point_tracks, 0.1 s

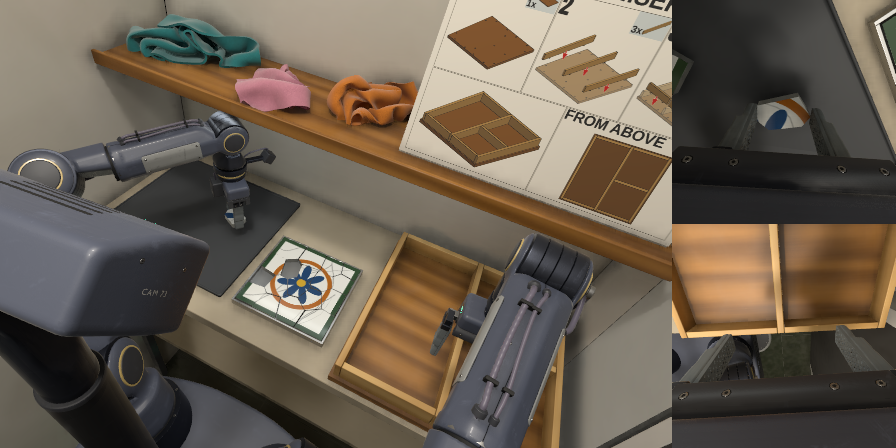R 209 210 600, -12 71 70, 91 36 -22, 110. L -239 -23 943, -11 70 70, 43 67 -60, 57. Base. Camera 717, 12 -70 -70
0: (507.2, 319.7, 0.516)
1: (432.4, 343.9, 0.614)
2: (517.2, 381.8, 0.586)
10: (230.3, 173.1, 0.859)
11: (238.5, 224.1, 0.920)
12: (229.4, 202.7, 0.966)
base: (0.000, 0.000, 0.000)

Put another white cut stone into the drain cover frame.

0: (507.2, 319.8, 0.516)
1: (432.5, 343.9, 0.614)
2: (517.2, 381.8, 0.586)
10: (234.9, 176.2, 0.853)
11: (244.9, 226.0, 0.918)
12: (231.3, 206.8, 0.957)
